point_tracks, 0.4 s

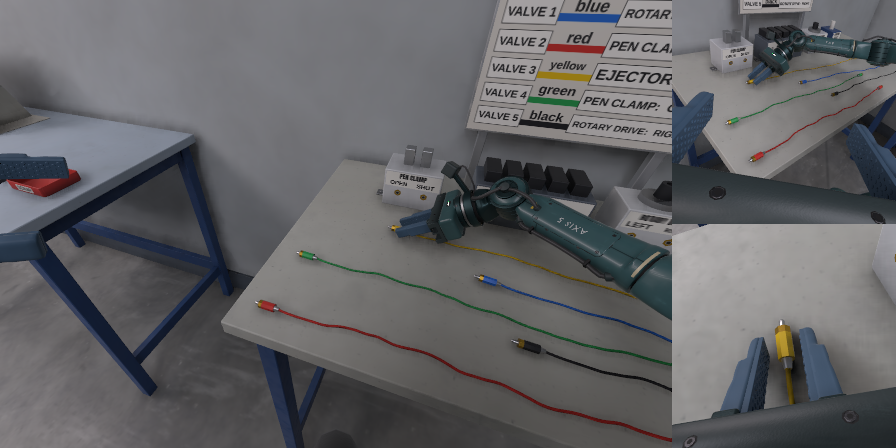R 146 6 659, -76 24 61, 40 -57 72, 27. L -255 -20 264, 87 -9 49, 44 60 -67, 110. Base. Head 0 38. Camera 1278, 0 -79 -62
0: (459.6, 211.1, 0.585)
1: (400.7, 232.4, 0.642)
2: (406.0, 219.9, 0.675)
10: (-202.2, 209.5, 0.206)
11: (18.5, 250.0, 0.221)
12: (51.6, 164.5, 0.308)
base: (0.000, 0.000, 0.000)
head: (0.000, 0.665)

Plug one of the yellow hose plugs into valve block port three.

0: (459.9, 211.3, 0.585)
1: (402.5, 228.8, 0.651)
2: (404.8, 223.4, 0.666)
10: (-202.4, 209.5, 0.206)
11: (18.4, 250.0, 0.221)
12: (51.5, 164.4, 0.308)
